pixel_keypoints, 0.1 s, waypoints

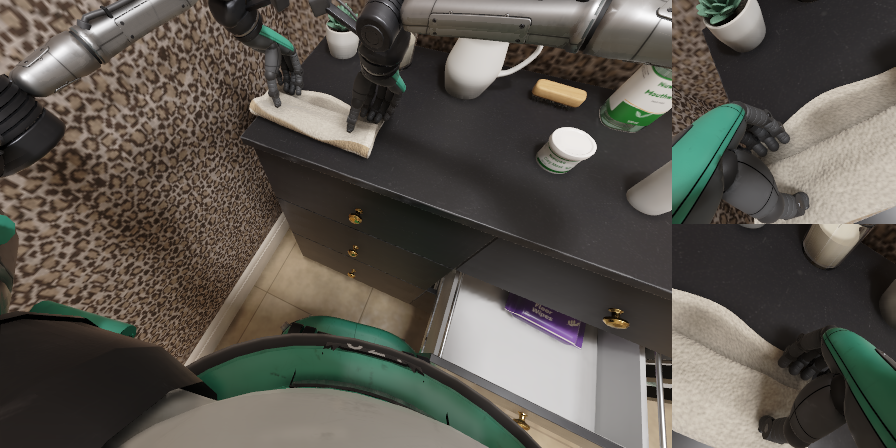R 48 -214 520, -26 57 78, 48 -63 61, 56, tips 16 11 124, 21 82 125, 4 82 125, -12 82 122, -28 85 109. L -108 -287 565, 6 70 71, -46 65 -60, 56, tips 15 -11 124, 21 -82 125, 4 -81 124, -12 -82 121, -28 -85 110. Base. Head 14 55. Camera 1250, -4 -45 -89

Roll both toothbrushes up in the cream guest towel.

R555247503521353500537331506t499501500i500499500m500501500r500499500l500499500 L446207508446317501467298508t500499500i500500500m500498501r500498500l500501500 B500500500 E499499
